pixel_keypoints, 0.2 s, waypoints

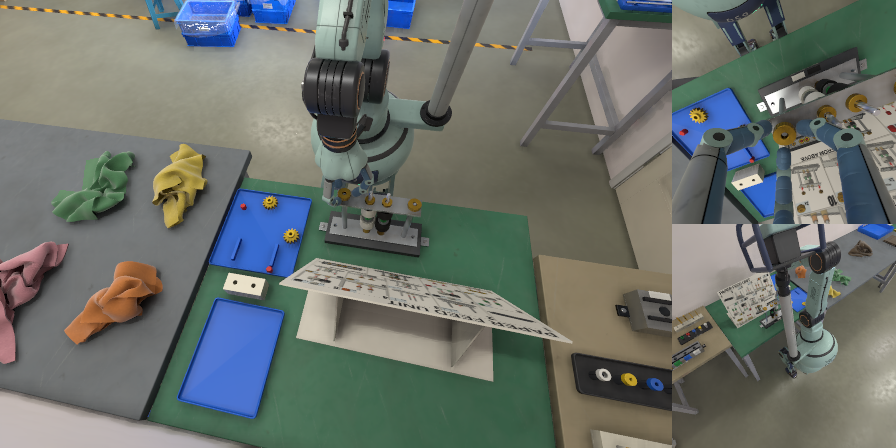R 16 -70 656, 7 48 87, 45 76 -46, 33, tips 0 -24 147, 21 12 147, -21 12 147. Base. Camera 1484, -3 -48 -88

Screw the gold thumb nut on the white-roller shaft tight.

R503393504495448490518452516t500501499i500500500m501500499 B500500500
